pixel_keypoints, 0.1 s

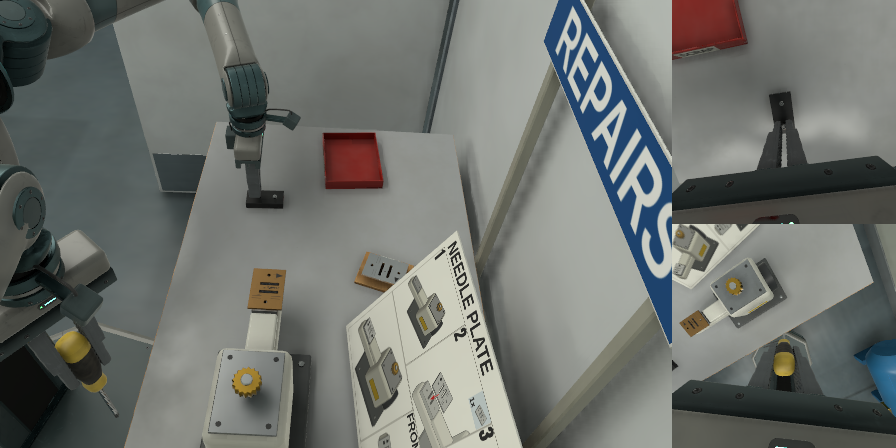R -285 158 614, -4 66 75, -65 55 -52, 29. L -173 -75 1161, -4 66 75, 2 75 -66, 8. Base. Camera 870, 4 -66 -75

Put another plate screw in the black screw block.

R211621500257698488240717512 L415383499418452501419441497 B500500500
